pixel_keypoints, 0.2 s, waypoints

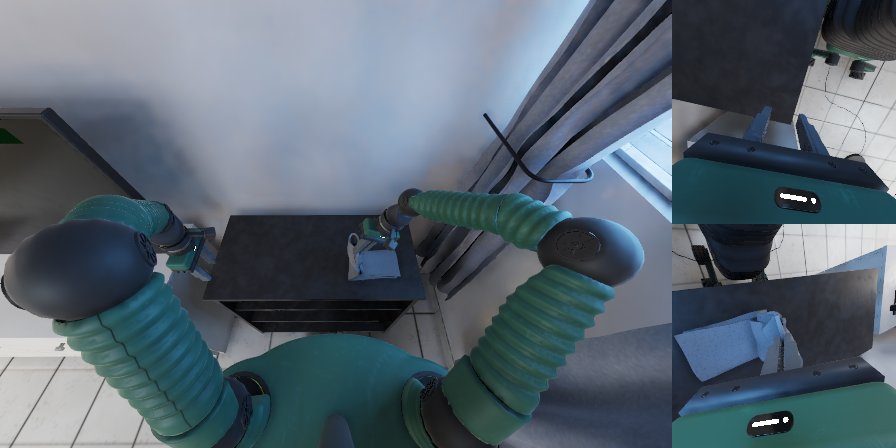R 73 88 746, -45 54 71, -89 -22 -40, 5. L -393 139 689, 0 58 81, 2 81 -58, 44. Base. Head 0 54. Camera 1584, 0 -58 -81

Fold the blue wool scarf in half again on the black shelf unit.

R530510492514539495511538501 L352537500369580500376551500 B500500500 E500500
